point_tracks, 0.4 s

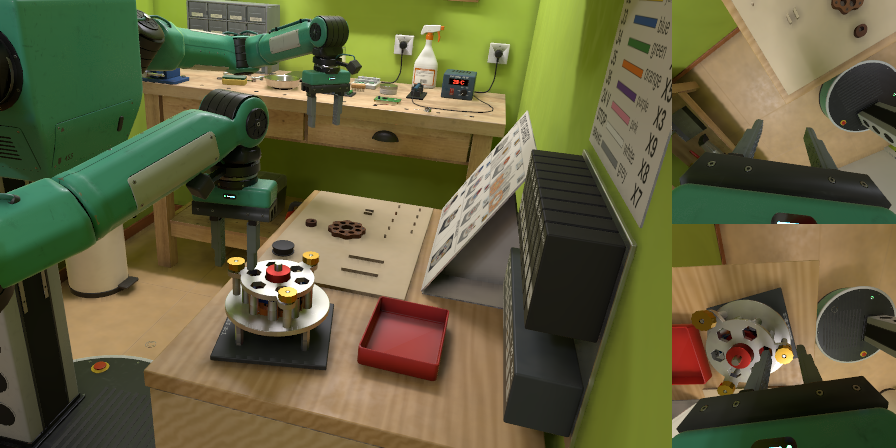R -148 51 812, -6 92 39, -99 -11 10, 37. L -29 -254 1353, -6 91 41, -84 17 -52, 60. Camera 503, 6 -91 -41
0: (233.9, 180.5, 0.765)
1: (254.1, 259.7, 0.809)
2: (216.3, 255.4, 0.815)
10: (325.8, 70.1, 1.305)
11: (309.0, 121.3, 1.333)
12: (336.8, 118.8, 1.374)

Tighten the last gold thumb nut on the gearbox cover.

0: (233.7, 180.6, 0.764)
1: (251.3, 259.5, 0.809)
2: (218.8, 255.7, 0.814)
10: (325.9, 70.1, 1.305)
11: (309.1, 121.3, 1.333)
12: (336.8, 118.8, 1.374)
